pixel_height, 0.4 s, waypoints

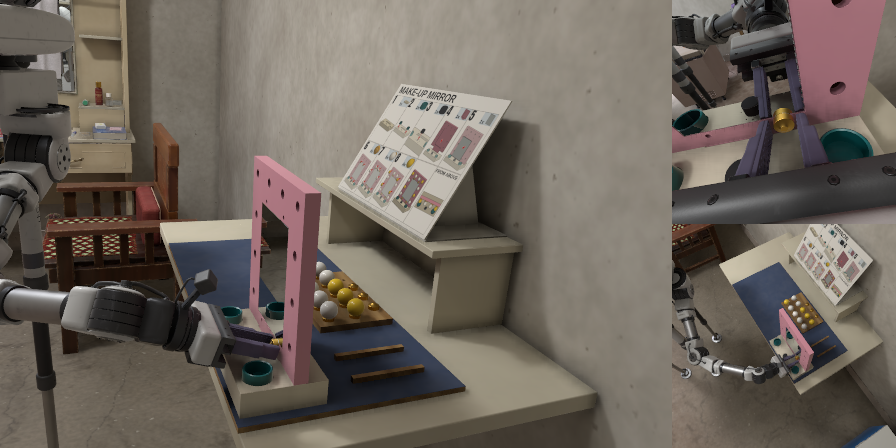R -74 431 777, 87 34 36, 38 0 -93, 28. Base. Camera 501, 2 28 96, 100 -7 0

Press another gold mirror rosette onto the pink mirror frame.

R245313122485495494500 B500500500
